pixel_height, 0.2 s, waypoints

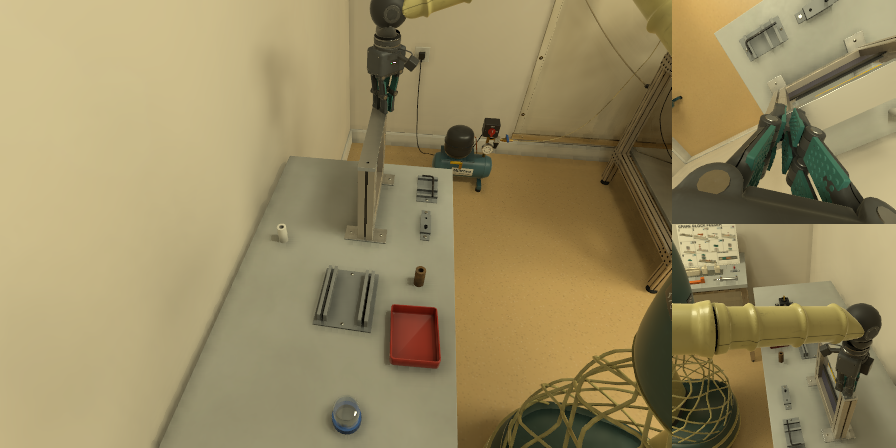R 105 537 981, -1 100 0, -82 -1 -57, 8. Base. Camera 799, -2 71 71, 100 3 0

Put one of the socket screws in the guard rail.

R380103261500554499492 B500500500
